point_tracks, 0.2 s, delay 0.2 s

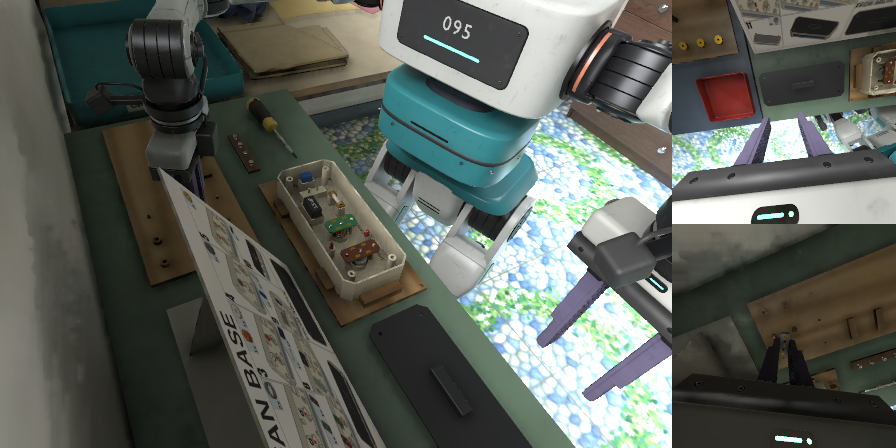R -215 -20 681, -9 67 74, 1 -74 67, 15. L 237 135 439, -9 67 74, -47 -68 56, 50. Base. Camera 583, 9 -67 -74
0: (182.6, 147.8, 0.592)
1: (192.8, 218.0, 0.669)
2: (197.9, 201.7, 0.693)
10: (647.4, 292.6, 0.351)
11: (547.5, 330.4, 0.459)
12: (602.1, 390.5, 0.420)
base: (0.000, 0.000, 0.000)

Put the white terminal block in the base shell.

0: (240.5, 126.4, 0.622)
1: (246.5, 192.5, 0.705)
2: (245.2, 183.9, 0.717)
10: (647.6, 292.0, 0.350)
11: (547.6, 330.0, 0.459)
12: (602.2, 390.1, 0.419)
